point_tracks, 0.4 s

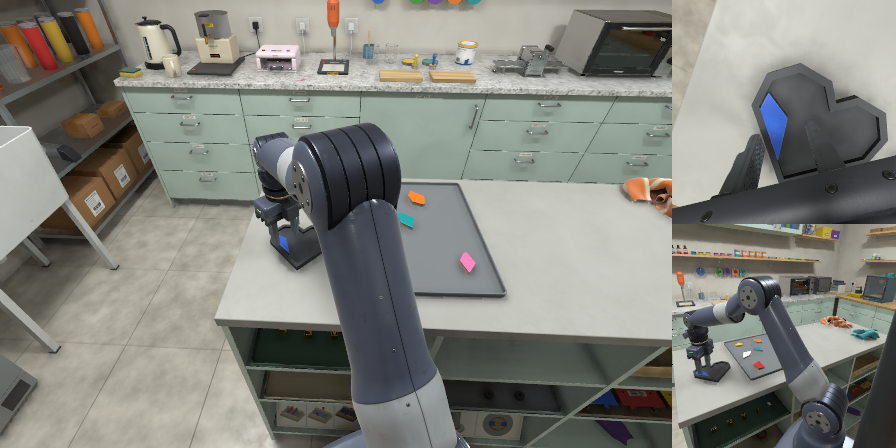R -123 25 784, -1 74 67, 73 -45 51, 45. Base. Head -20 42. Camera 590, 0 -74 -67
0: (279.0, 193.6, 0.704)
1: (273.3, 239.8, 0.767)
2: (295.2, 227.2, 0.801)
base: (0.000, 0.000, 0.000)
head: (-0.350, 0.732)

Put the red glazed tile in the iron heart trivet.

0: (314.6, 194.5, 0.678)
1: (308.0, 246.6, 0.731)
2: (324.6, 225.2, 0.785)
head: (-0.352, 0.731)
